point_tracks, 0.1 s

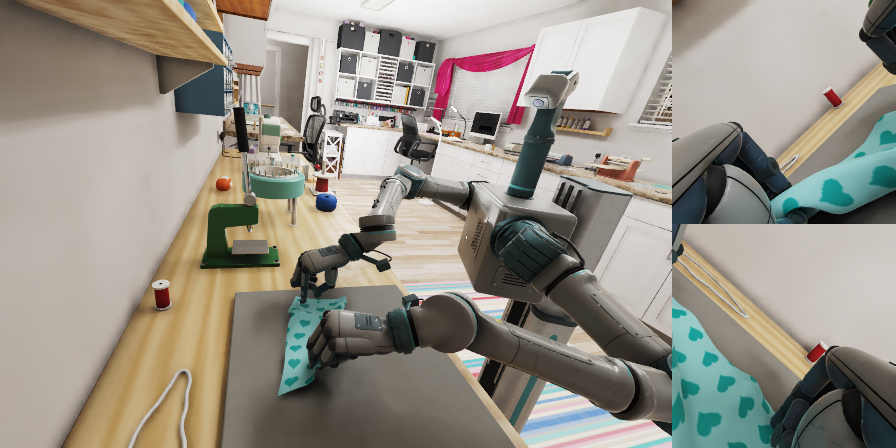R -69 162 650, -38 89 25, -86 -25 -44, 0, tips 22 45 80, 18 50 119, 6 36 87, -8 31 78, -20 32 71. L -35 217 487, -61 74 30, 79 57 22, 1, tips 16 -30 121, 22 -45 118, 6 -46 122, -8 -29 64, -17 -31 56. Camera 431, 11 -92 -37
0: (324.0, 249.7, 0.620)
1: (307.4, 298.4, 0.655)
2: (298.9, 297.1, 0.646)
3: (0.022, 0.045, 0.080)
4: (0.018, 0.050, 0.119)
5: (0.006, 0.036, 0.087)
6: (-0.008, 0.031, 0.078)
7: (-0.020, 0.032, 0.071)
10: (360.3, 308.6, 0.451)
11: (318.5, 359.7, 0.490)
12: (308.3, 353.7, 0.485)
13: (0.016, -0.030, 0.121)
14: (0.022, -0.045, 0.118)
15: (0.006, -0.046, 0.122)
16: (-0.008, -0.029, 0.064)
17: (-0.017, -0.031, 0.056)

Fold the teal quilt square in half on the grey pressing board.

0: (323.8, 251.5, 0.621)
1: (307.2, 299.9, 0.656)
2: (298.8, 298.7, 0.647)
3: (0.021, 0.045, 0.080)
5: (0.007, 0.036, 0.086)
6: (-0.008, 0.031, 0.079)
7: (-0.019, 0.033, 0.071)
10: (360.3, 308.6, 0.451)
11: (318.4, 359.6, 0.490)
12: (308.4, 353.8, 0.485)
13: (0.016, -0.044, 0.116)
14: (0.020, -0.041, 0.116)
15: (0.005, -0.038, 0.118)
16: (-0.008, -0.029, 0.063)
17: (-0.016, -0.031, 0.058)
